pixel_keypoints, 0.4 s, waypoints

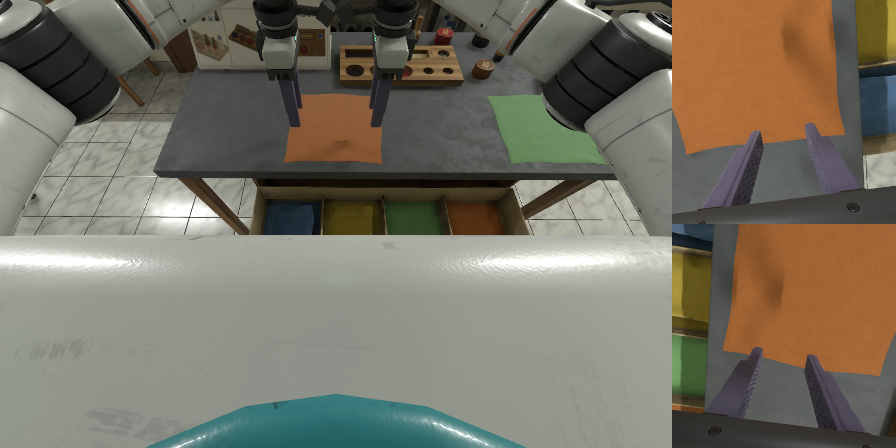R 95 -267 536, 0 41 91, 0 -91 41, 51. L -96 -268 537, 0 40 91, -1 91 -40, 51. Base. Head 0 66. Camera 1257, 0 -41 -91

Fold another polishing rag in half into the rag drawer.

R548251495539348496537317496 L449251495458348496460317496 B514500501 E500500
